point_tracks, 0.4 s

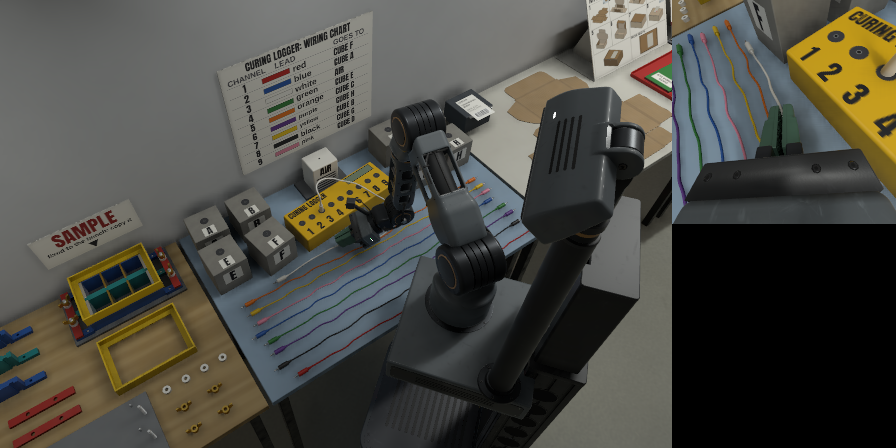R 16 46 1485, -83 46 31, -20 -77 61, 3. Base. Camera 1242, -4 -62 -78
0: (376.9, 219.5, 1.447)
1: (341.5, 242.2, 1.478)
2: (339.9, 236.0, 1.491)
base: (0.000, 0.000, 0.000)

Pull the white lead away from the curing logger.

0: (391.1, 211.0, 1.460)
1: (356.6, 235.6, 1.486)
2: (354.3, 229.3, 1.501)
